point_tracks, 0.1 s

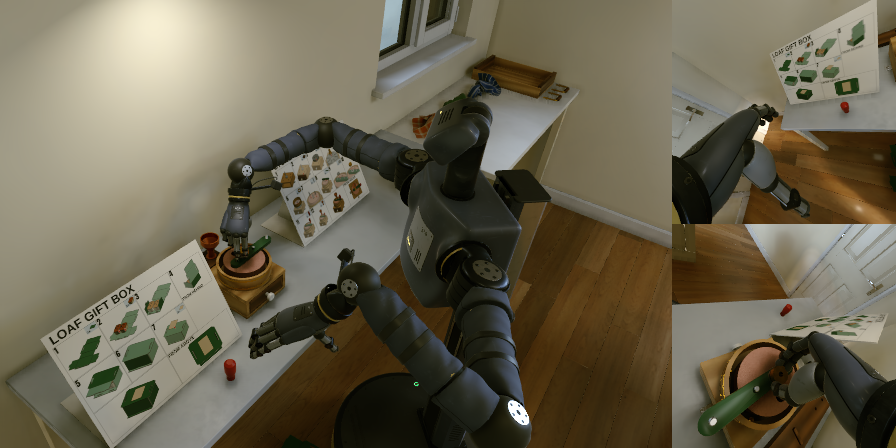R -263 72 1506, -6 78 62, -3 62 -78, 22, tips 15 27 124, 24 63 126, 6 63 125, -10 40 59, -21 40 53. L -79 239 1022, -7 79 61, 100 6 4, 96, tips 15 28 114, 21 -121 114, 4 -122 115, -13 -122 112, -29 -118 91. Base. Camera 1954, 7 -79 -61
0: (240.3, 214.8, 1.431)
1: (243.5, 243.5, 1.522)
2: (241.0, 253.2, 1.489)
3: (0.015, 0.027, 0.124)
4: (0.024, 0.063, 0.126)
5: (0.006, 0.063, 0.125)
6: (-0.010, 0.040, 0.059)
7: (-0.021, 0.040, 0.053)
10: (295.4, 303.8, 0.949)
11: (324.0, 348.8, 1.024)
12: (263.6, 345.7, 1.020)
13: (0.015, 0.028, 0.114)
14: (0.021, -0.121, 0.114)
15: (0.004, -0.122, 0.115)
16: (-0.013, -0.122, 0.112)
17: (-0.029, -0.118, 0.091)
base: (0.000, 0.000, 0.000)

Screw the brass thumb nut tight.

0: (240.7, 214.3, 1.433)
1: (244.9, 245.4, 1.516)
2: (240.0, 250.9, 1.496)
3: (0.019, 0.040, 0.121)
4: (0.023, 0.055, 0.123)
5: (0.006, 0.057, 0.123)
6: (-0.010, 0.041, 0.058)
7: (-0.021, 0.041, 0.051)
10: (295.3, 303.7, 0.948)
11: (323.9, 348.8, 1.024)
12: (263.5, 345.7, 1.019)
13: (0.015, 0.027, 0.114)
14: (0.021, -0.122, 0.114)
17: (-0.029, -0.118, 0.092)
